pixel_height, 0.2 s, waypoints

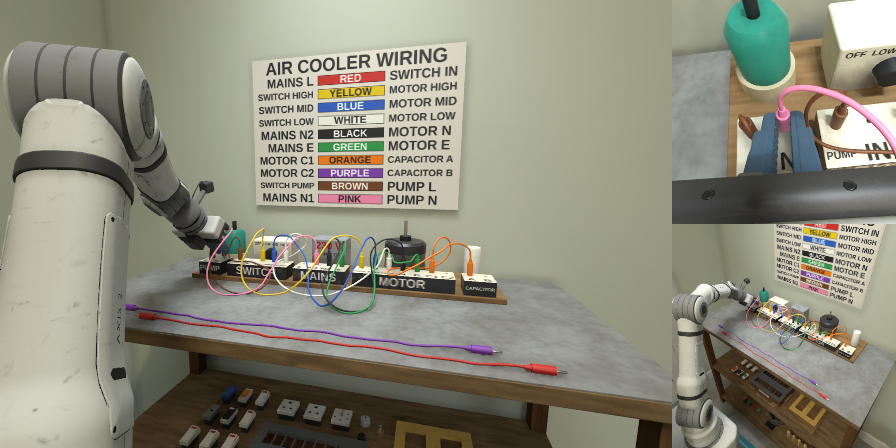R -289 177 827, 21 64 74, 96 0 -28, 10. Camera 248, 0 14 99, 100 0 0

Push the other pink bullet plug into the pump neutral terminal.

R221251063499500500490
